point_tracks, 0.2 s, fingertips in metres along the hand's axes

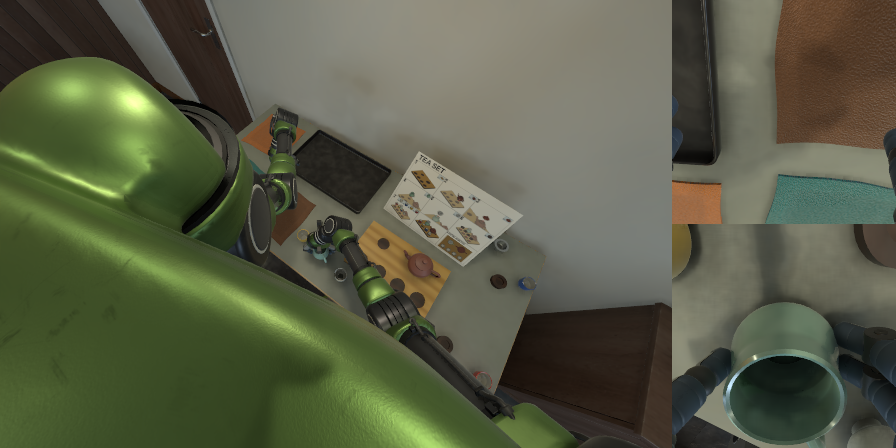R -65 111 970, 0 42 91, 99 -9 4, 63, tips 0 -41 146, 12 39 147, -12 40 147. L -223 -225 1010, 0 42 91, -61 72 -33, 126, tips 0 75 145, 12 -74 147, -12 -74 147. Base. Head 37 65. Camera 967, 0 -41 -91
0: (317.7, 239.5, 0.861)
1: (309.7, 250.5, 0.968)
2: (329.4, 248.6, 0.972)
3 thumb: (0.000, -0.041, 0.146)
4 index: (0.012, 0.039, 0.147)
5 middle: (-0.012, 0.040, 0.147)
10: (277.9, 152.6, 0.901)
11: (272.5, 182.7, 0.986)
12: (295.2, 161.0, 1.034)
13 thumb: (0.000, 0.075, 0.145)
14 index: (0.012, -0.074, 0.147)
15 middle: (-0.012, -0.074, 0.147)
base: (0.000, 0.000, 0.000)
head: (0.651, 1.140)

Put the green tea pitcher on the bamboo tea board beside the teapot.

0: (317.6, 239.5, 0.861)
1: (311.8, 250.3, 0.968)
2: (327.3, 248.8, 0.971)
3 thumb: (0.000, -0.024, 0.142)
4 index: (0.012, 0.027, 0.145)
5 middle: (-0.012, 0.027, 0.145)
10: (278.0, 152.6, 0.901)
11: (272.5, 182.7, 0.986)
12: (295.2, 161.0, 1.035)
